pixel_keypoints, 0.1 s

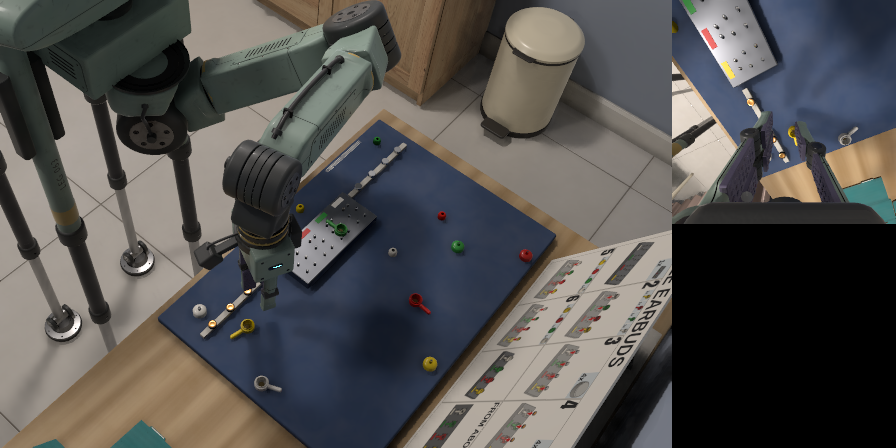R -100 88 1062, -8 57 82, 42 77 -49, 27. Base. Camera 1006, 8 -57 -82

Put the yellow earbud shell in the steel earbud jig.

R416541497409593496426632498
